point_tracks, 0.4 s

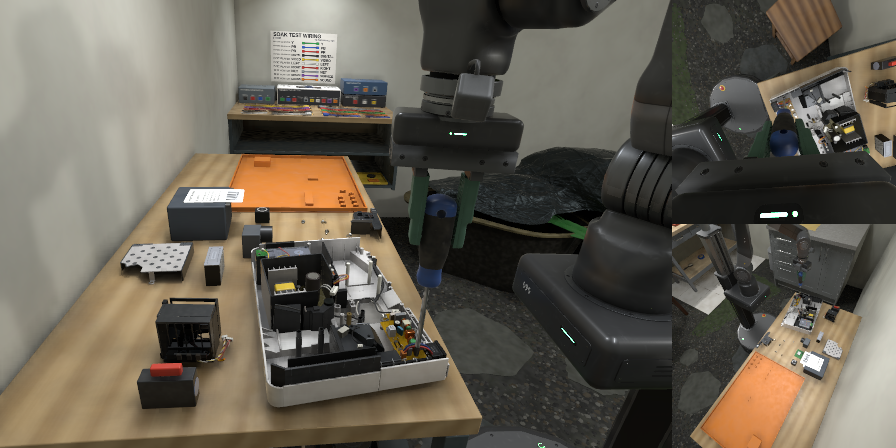R 104 9 418, -5 91 41, -99 -8 6, 32. Camera 379, 5 -91 -41
0: (454.8, 112.7, 0.369)
1: (460.9, 233.4, 0.417)
2: (410.2, 229.5, 0.420)

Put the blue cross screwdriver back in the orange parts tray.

0: (460.5, 81.0, 0.360)
1: (461.3, 207.8, 0.408)
2: (418.8, 204.7, 0.410)
